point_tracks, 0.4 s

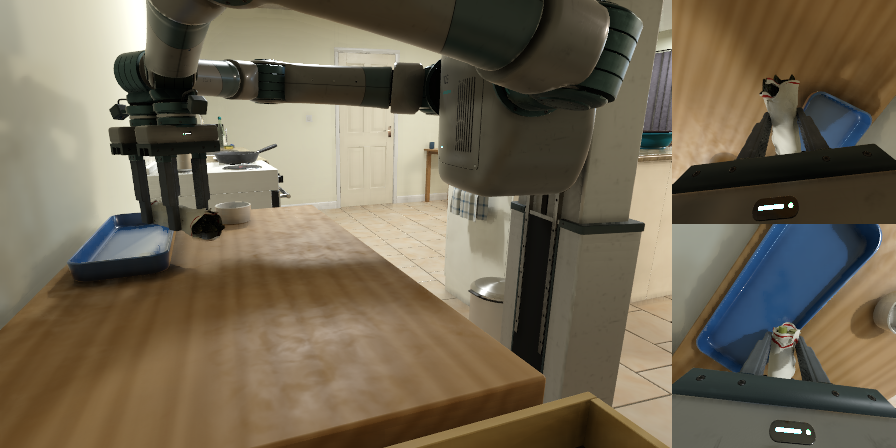R -339 -19 771, 2 97 24, 61 -21 76, 44. L -263 -7 715, 3 97 24, -62 20 -76, 46. Base. Camera 235, -2 -97 -24
0: (151.8, 150.6, 0.742)
1: (143.9, 216.5, 0.747)
2: (175.4, 210.3, 0.796)
10: (180.2, 151.6, 0.686)
11: (171.4, 223.1, 0.689)
12: (204.5, 215.8, 0.740)
base: (0.000, 0.000, 0.000)

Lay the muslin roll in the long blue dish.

0: (137.1, 150.4, 0.791)
1: (128.4, 211.4, 0.805)
2: (161.8, 207.4, 0.836)
10: (143.6, 151.9, 0.714)
11: (132.9, 219.5, 0.725)
12: (170.8, 214.9, 0.758)
